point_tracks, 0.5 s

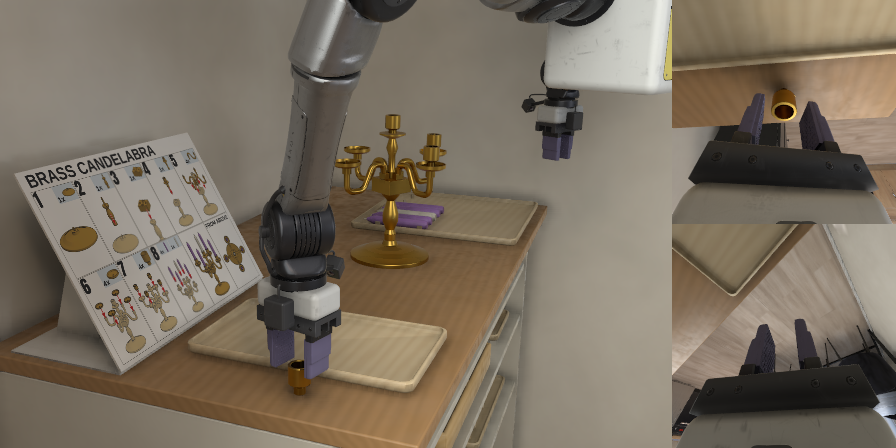R 481 -154 1618, -1 96 26, 79 -15 59, 28. L -47 172 944, 0 97 26, 80 16 -58, 45. Base. Camera 1321, 1 -97 -26
0: (560.5, 96.7, 1.587)
1: (548.7, 153.4, 1.604)
2: (562.3, 151.2, 1.632)
10: (297.2, 268.3, 0.913)
11: (318.5, 364.9, 0.925)
12: (278.7, 351.3, 0.963)
base: (0.000, 0.000, 0.000)

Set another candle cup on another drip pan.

0: (560.7, 96.8, 1.587)
1: (548.9, 153.4, 1.604)
2: (562.4, 151.3, 1.632)
10: (297.2, 277.4, 0.916)
11: (305.9, 369.1, 0.940)
12: (290.5, 363.7, 0.954)
